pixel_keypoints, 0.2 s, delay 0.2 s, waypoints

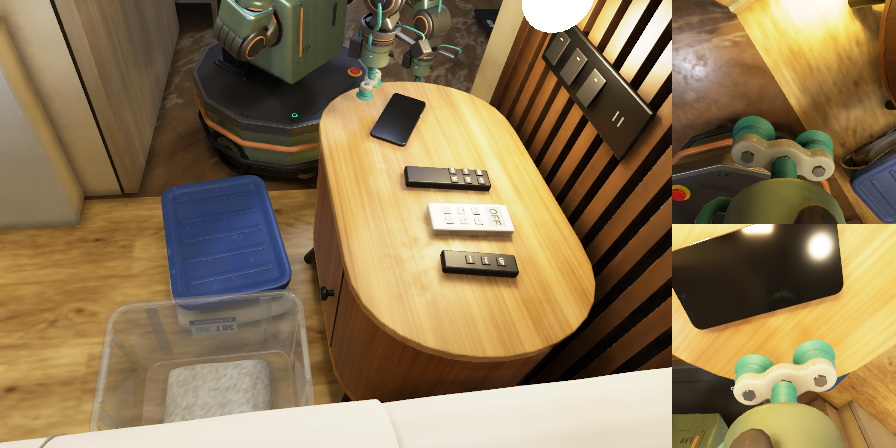R 64 -259 917, -10 64 76, -40 68 -62, 40. L 207 -349 1259, -9 64 77, -59 59 -55, 40. Camera 1126, 9 -64 -77

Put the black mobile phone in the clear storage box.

R572209501564286501554309501 L587239500
